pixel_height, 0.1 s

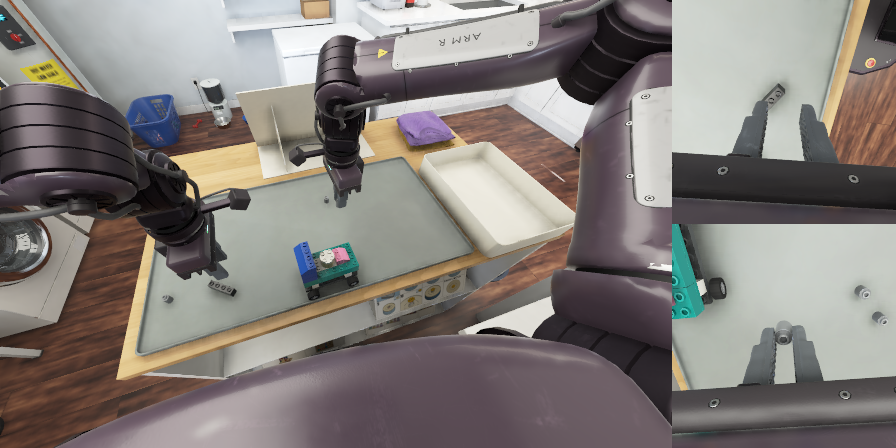R 11 407 368, 0 100 1, -34 -1 94, 14. L -218 387 184, 0 100 0, 34 0 -94, 28. Base. Head -12 54. Camera 539, 0 81 59, 100 0 0

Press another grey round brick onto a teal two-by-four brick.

R345213138499500500486 L199273127500500501500 B500500500
